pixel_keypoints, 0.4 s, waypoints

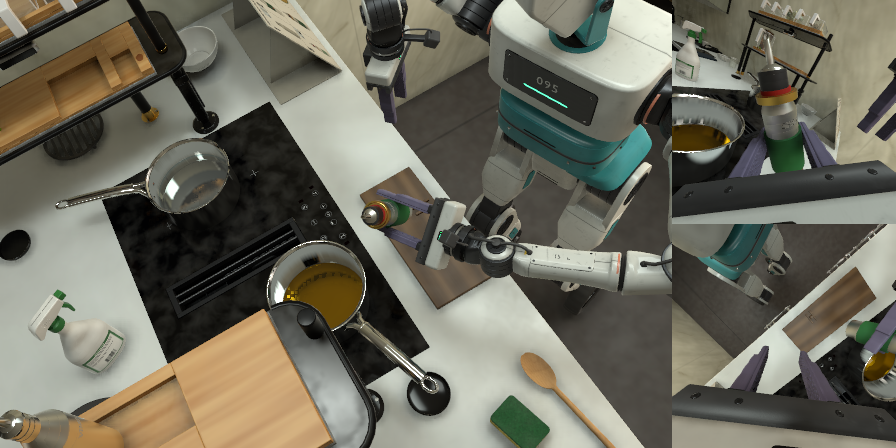R 123 -247 1277, 18 46 87, -35 86 -38, 56. L 88 -30 1242, -78 -34 53, 27 -94 -20, 55. Base. Camera 1281, -17 -46 -87

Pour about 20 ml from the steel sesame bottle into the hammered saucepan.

R552262500564300500552343500 L561489508514438503510482513 B500500500
